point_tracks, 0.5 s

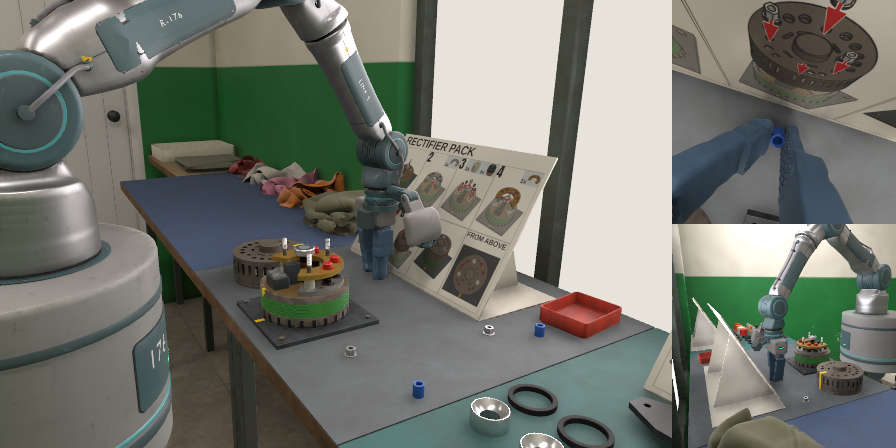R 86 98 1075, 0 96 27, 51 23 -83, 14. Camera 399, 0 -96 -27
0: (379.2, 214.1, 1.042)
1: (373.0, 269.0, 1.089)
2: (382.6, 274.2, 1.061)

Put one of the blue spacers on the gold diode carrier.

0: (378.8, 201.7, 1.034)
1: (373.2, 257.8, 1.079)
2: (381.6, 262.1, 1.054)
